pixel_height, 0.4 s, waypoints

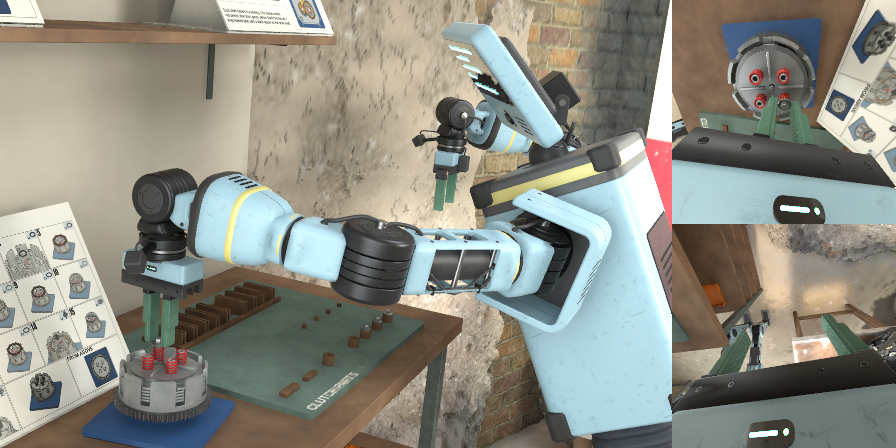R 292 411 2008, 0 100 0, 35 0 94, 100. L -215 477 1193, 0 100 0, -88 0 48, 19. Base. Camera 602, 2 24 97, 100 -9 0

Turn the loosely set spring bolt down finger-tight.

R443200192 L159334125500407500500
